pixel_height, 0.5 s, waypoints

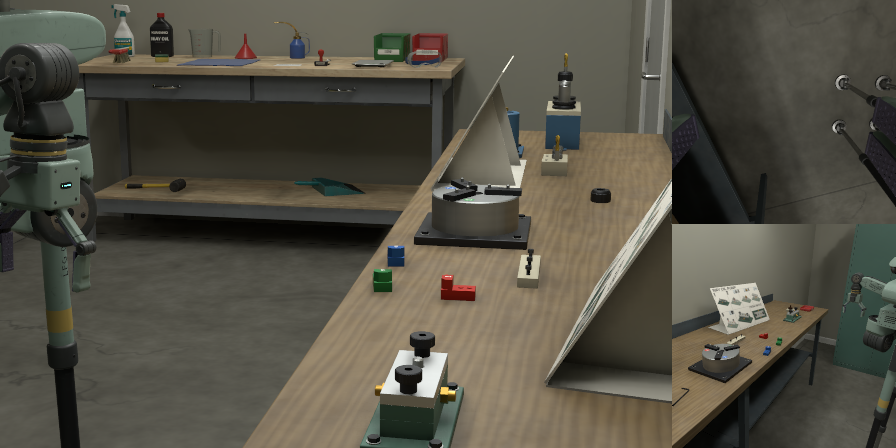R -355 364 1233, -6 100 -5, -88 -3 48, 120. Base. Camera 492, 0 23 97, 100 1 0

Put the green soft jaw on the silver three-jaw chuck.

R035258155
